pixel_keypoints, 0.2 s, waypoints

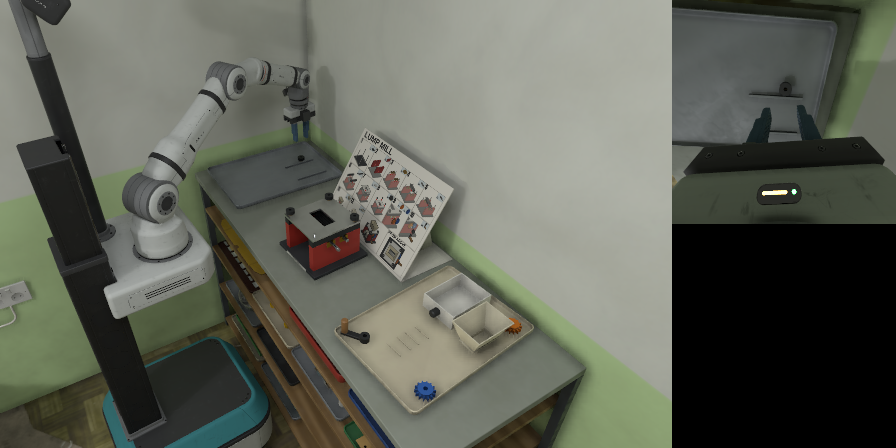R -132 -328 1954, 0 80 59, 77 -38 51, 37. Base. Camera 1018, 0 -80 -60

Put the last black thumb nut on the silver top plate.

R463335515458382515470375514 B500500500
